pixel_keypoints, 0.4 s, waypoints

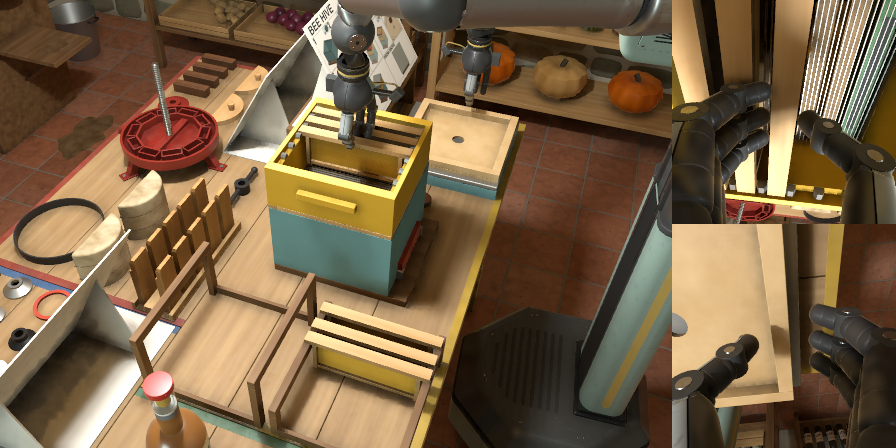R 364 -347 1763, 4 69 73, 37 -69 63, 41, tips 0 -30 145, 23 29 146, 0 29 147, -23 29 147. L 35 -177 1325, 3 68 73, -36 69 -63, 22, tips 0 21 144, 23 -19 146, 0 -19 146, -23 -20 146. Base. Camera 1084, -1 -72 -69

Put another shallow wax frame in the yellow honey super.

R640247500632316499637294502t500500500i500500500m500500500r500500500 L518289457514378458522355462t500502501i500498500m500498501r500498501 B500500500
